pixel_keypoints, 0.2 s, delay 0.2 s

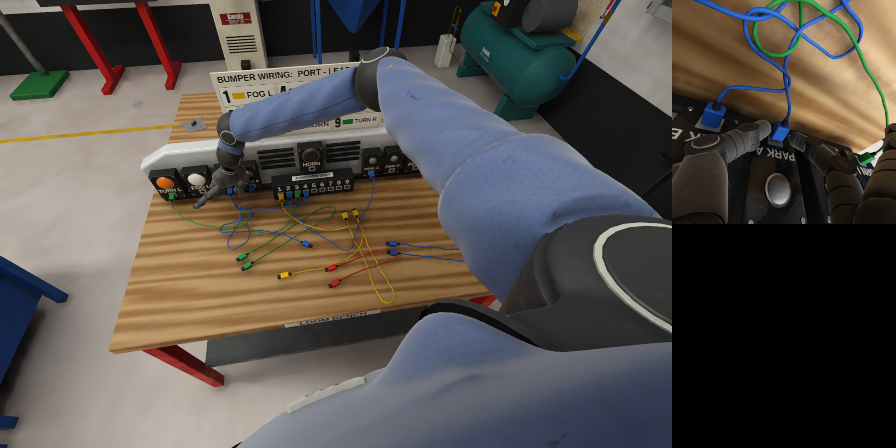R -399 -120 1113, -32 33 89, -81 39 -44, 79, tips 0 -29 176, 15 126 155, -15 18 179. Base. Head -30 53. Camera 1751, 0 -60 -80

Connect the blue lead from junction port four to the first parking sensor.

R392431486407446490380465487t500499501m500500500 B500500500
